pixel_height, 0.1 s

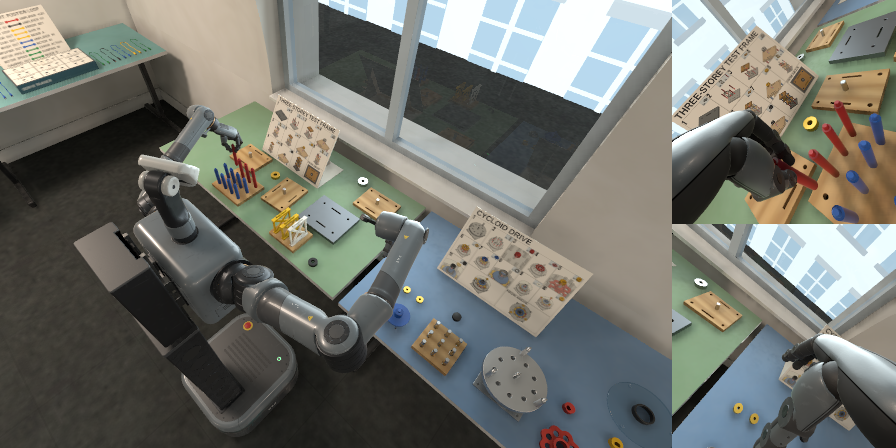R 225 902 659, 0 100 0, 68 0 73, 96, tips 17 -13 122, 29 106 123, 6 107 125, -18 107 121. L -446 1039 1280, 0 100 0, -95 0 -30, 7, tips 17 -35 123, 24 -56 125, 6 -59 125, -13 -41 58. Base. Camera 1207, 2 78 63, 100 -3 0

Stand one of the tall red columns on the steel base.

R396242305 L232148170499500500493t502488496i500506498m500506497r500500499
